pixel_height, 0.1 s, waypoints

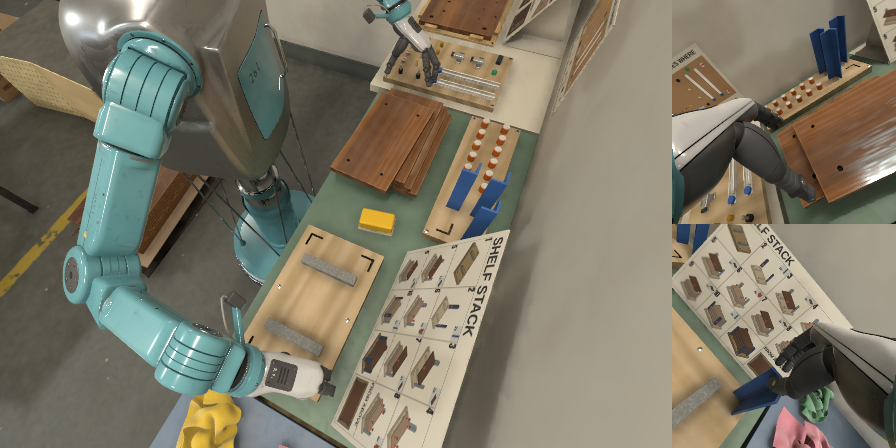R -86 620 29, 5 100 0, 97 -5 -25, 20, tips 15 29 125, 21 64 125, 4 64 125. L 153 647 764, -10 97 -22, -90 1 44, 96, tips 15 12 123, 21 -106 124, 4 -106 125. Base. Camera 808, -6 89 45, 100 6 0

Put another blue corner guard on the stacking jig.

R310365228500500500499t500500500i500500500m500500500 L408075160501500501500t500501500i500501500m500500500
